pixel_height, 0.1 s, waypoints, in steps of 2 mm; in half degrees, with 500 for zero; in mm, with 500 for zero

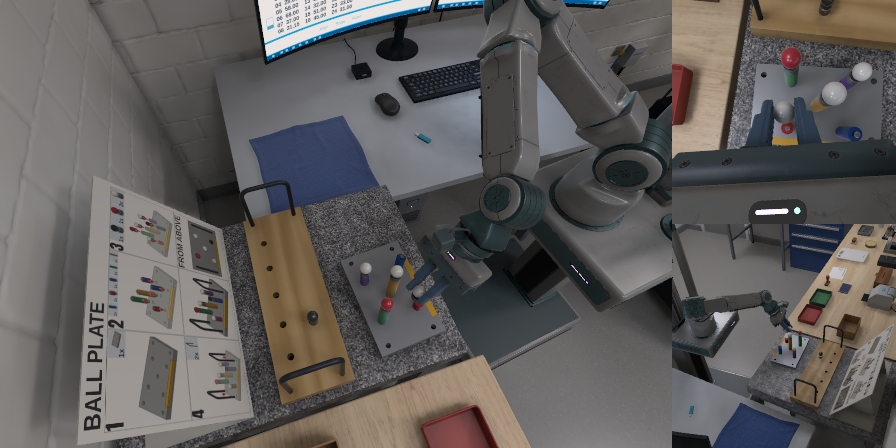R 140 614 240, -49 82 -28, -50 0 87, 21. Camera 1643, -1 85 53, 100 2 0

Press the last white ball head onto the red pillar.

R415296500500501500479
